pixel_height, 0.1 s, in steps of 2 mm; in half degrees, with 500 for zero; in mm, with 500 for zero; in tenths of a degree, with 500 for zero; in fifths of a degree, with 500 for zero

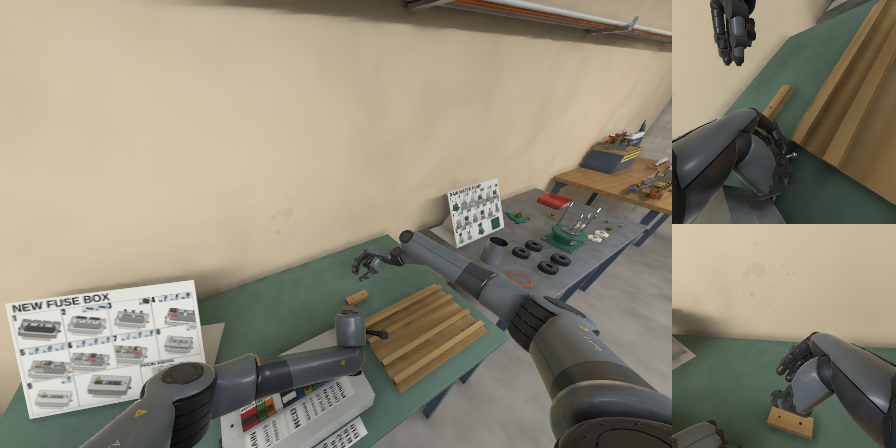R 82 592 555, -62 71 -33, -47 0 88, 22, tips 17 27 123, 25 66 124, 6 66 124, -13 40 67. L 51 717 417, 0 100 0, 1 0 -100, 0, tips 17 -38 107, 24 -52 109, 6 -44 65, -13 -42 58. Base. Head -14 34. Camera 1565, 0 56 83, 100 0 0

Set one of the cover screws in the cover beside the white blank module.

R358273486500500500497t500502500i500499500m500499500r500500500 L350329426t501498499i500504498m500500500r500501501 B500500500 E500500
